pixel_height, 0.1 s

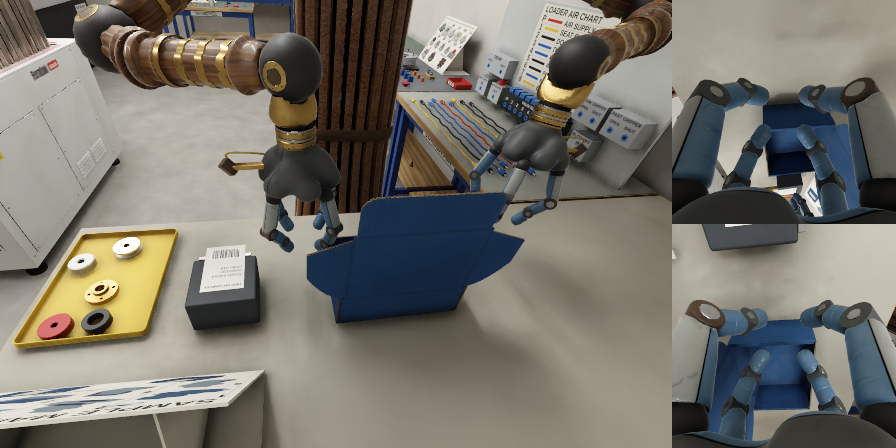R -38 401 448, 5 100 0, 63 -3 77, 59, tips 0 -39 179, 39 0 179, 0 39 179, -40 0 179. L 365 392 536, -16 98 -16, 82 4 -57, 55, tips 0 37 179, 37 0 179, 0 -37 179, -37 0 179. Base. Camera 549, 4 64 76, 100 -6 0

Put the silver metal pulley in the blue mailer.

R275223155500498501499t500500500i500500500m500500500r500500500 L498208157500500500500t500500500i500500500m500500500r500500500 B500500500
